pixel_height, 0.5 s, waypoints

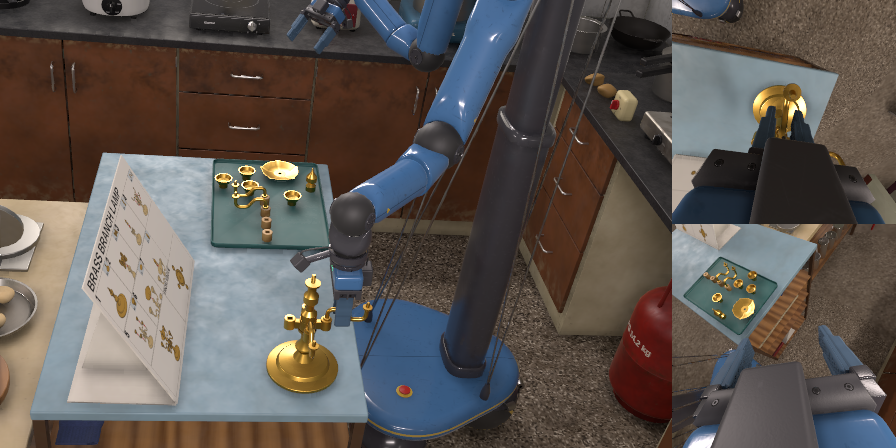R 15 862 2132, -50 67 -55, -74 0 67, 94. L 125 985 1148, 4 100 0, 8 0 -100, 25. Base. Camera 1126, 7 56 82, 99 -12 0

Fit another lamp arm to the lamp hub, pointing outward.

R304040264 L340313140500500500505 B500500500
